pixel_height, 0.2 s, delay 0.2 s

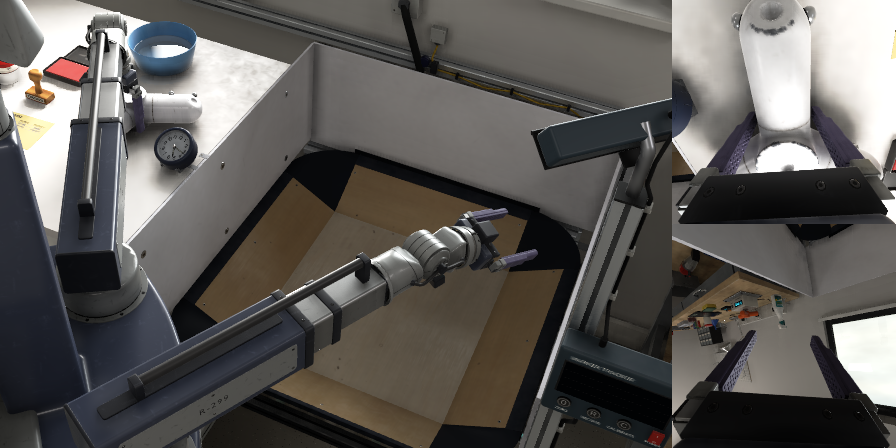R 359 1042 1072, 75 34 57, -50 -28 82, 80. L -428 1199 1563, 0 100 0, -89 0 46, 80. Camera 1627, 3 69 72, 100 -4 0

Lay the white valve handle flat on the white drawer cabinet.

R515228598 L122115441
